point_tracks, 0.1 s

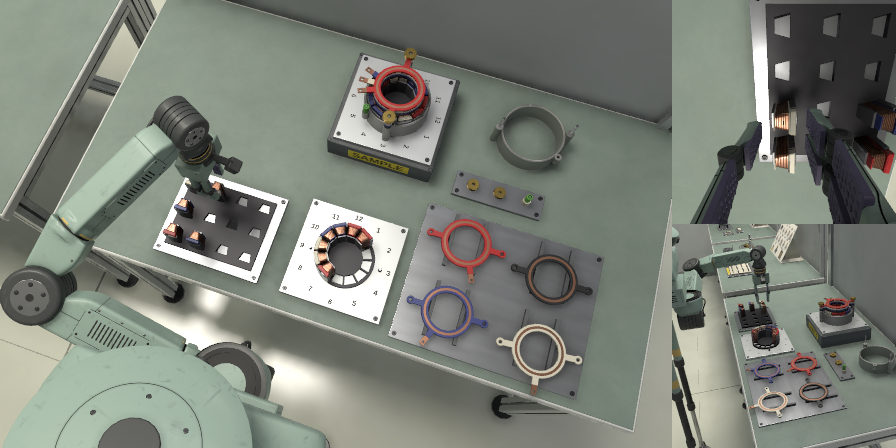R -255 -90 1180, 0 31 95, -32 90 -29, 42. Base. Camera 1193, 0 -31 -95
0: (198.0, 154.7, 1.066)
1: (217.3, 166.4, 1.189)
2: (205.6, 192.8, 1.171)
base: (0.000, 0.000, 0.000)

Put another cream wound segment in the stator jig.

0: (198.8, 156.4, 1.073)
1: (217.9, 167.7, 1.196)
2: (206.3, 194.0, 1.178)
